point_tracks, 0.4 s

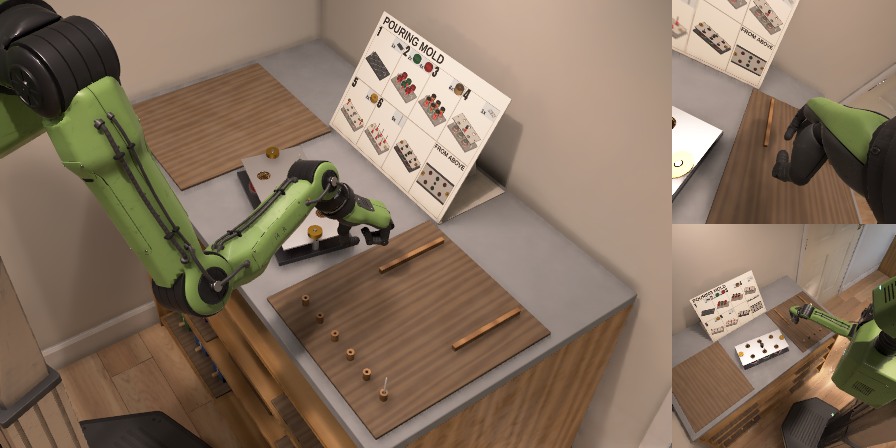R 54 38 1422, -1 72 69, 95 -20 23, 10, tips 17 29 106, 18 64 108, 6 43 74, -10 41 66. Base. Camera 1120, 1 -72 -69
0: (366.8, 195.4, 1.338)
1: (356.5, 244.7, 1.418)
2: (371.4, 241.5, 1.425)
3: (0.017, 0.029, 0.106)
4: (0.018, 0.064, 0.108)
5: (0.006, 0.043, 0.074)
6: (-0.010, 0.041, 0.066)
base: (0.000, 0.000, 0.000)

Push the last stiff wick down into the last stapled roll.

0: (383.4, 218.7, 1.296)
1: (371.7, 266.7, 1.378)
2: (387.6, 266.0, 1.380)
4: (0.017, 0.064, 0.108)
